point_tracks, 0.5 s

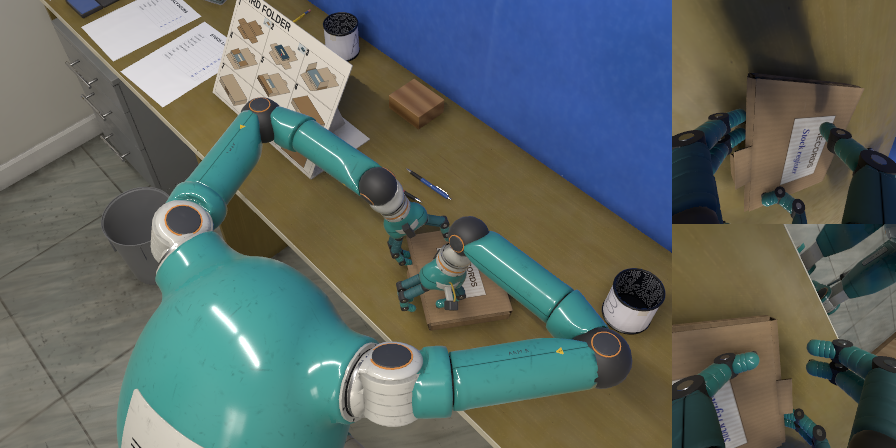R 176 165 1436, -25 61 75, -96 -4 -28, 46, tips 0 -34 131, 12 30 131, -12 30 131. L 194 48 1514, 49 51 71, 85 -47 -25, 81, tips 0 49 146, 12 -48 146, -12 -50 146. Base. Camera 1302, -7 -60 -80
0: (444.0, 271.5, 1.345)
1: (437.4, 304.9, 1.445)
2: (407.1, 304.5, 1.426)
3: (0.000, -0.034, 0.131)
4: (0.012, 0.030, 0.131)
5: (-0.012, 0.030, 0.131)
10: (402.3, 216.5, 1.429)
11: (447.0, 234.8, 1.502)
12: (405.3, 256.5, 1.527)
13: (0.000, 0.049, 0.146)
14: (0.012, -0.048, 0.146)
15: (-0.012, -0.050, 0.146)
base: (0.000, 0.000, 0.000)

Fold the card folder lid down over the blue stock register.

0: (442.3, 273.1, 1.349)
1: (433.1, 306.7, 1.448)
2: (405.4, 306.0, 1.429)
3: (0.000, -0.028, 0.131)
10: (402.9, 216.6, 1.430)
11: (446.8, 235.2, 1.503)
12: (407.0, 256.0, 1.527)
14: (0.012, -0.047, 0.147)
15: (-0.012, -0.043, 0.147)
base: (0.000, 0.000, 0.001)
